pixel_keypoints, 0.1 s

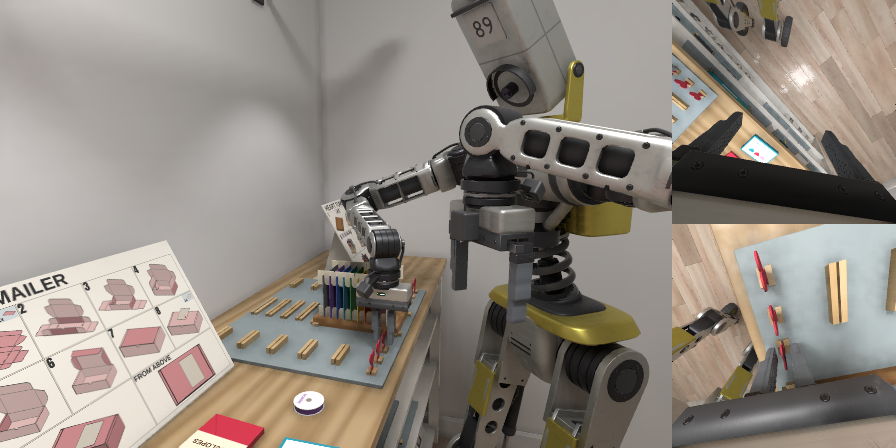R 104 246 886, 1 98 17, -94 -5 34, 20. L 195 93 533, 2 98 17, 27 16 -95, 110. Base. Camera 441, -2 -98 -17

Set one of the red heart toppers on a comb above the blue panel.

R547588500551668504541666496 B500500500
